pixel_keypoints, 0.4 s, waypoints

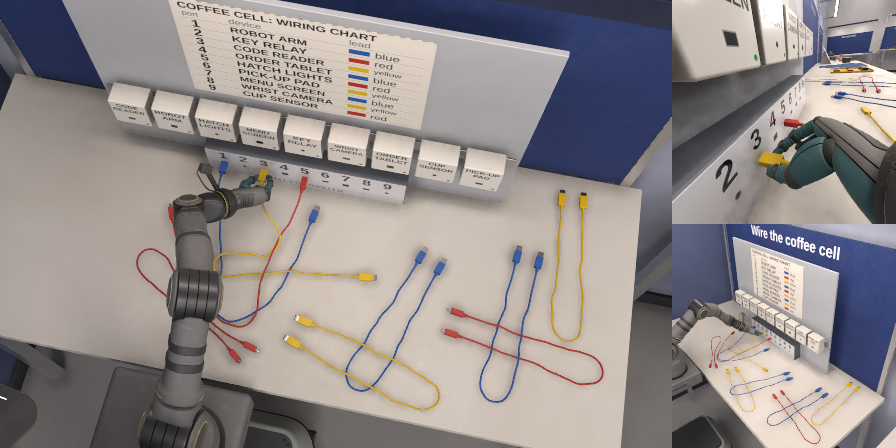R -163 -98 1868, 16 -46 87, 98 20 -8, 4, tips 14 27 104, 19 50 106, 5 37 53. Base. Camera 1755, 0 -37 -93

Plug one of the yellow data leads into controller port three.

R410465501421429500428431501t505527488i500473485m500500499 B500500500
